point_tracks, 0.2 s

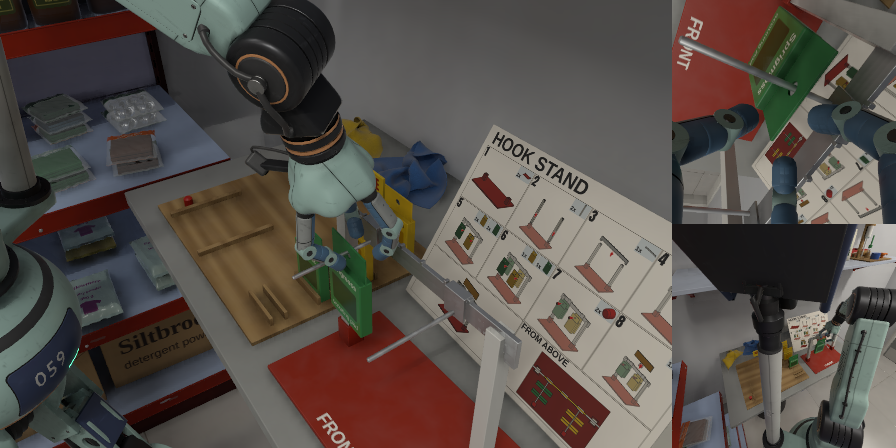R 24 24 684, 28 67 69, 80 -56 22, 38, tips 0 -27 147, 23 13 146, -23 14 146. Base. Camera 672, -4 -82 -58
0: (325.6, 166.6, 0.602)
1: (335.9, 258.8, 0.678)
2: (376.1, 230.2, 0.691)
3: (0.000, -0.027, 0.147)
4: (0.023, 0.013, 0.146)
5: (-0.023, 0.014, 0.146)
base: (0.000, 0.000, 0.000)

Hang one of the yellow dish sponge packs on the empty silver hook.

0: (321.9, 140.8, 0.596)
1: (330.5, 237.7, 0.672)
2: (372.7, 208.9, 0.685)
3: (0.000, -0.028, 0.147)
4: (0.024, 0.014, 0.146)
5: (-0.024, 0.014, 0.146)
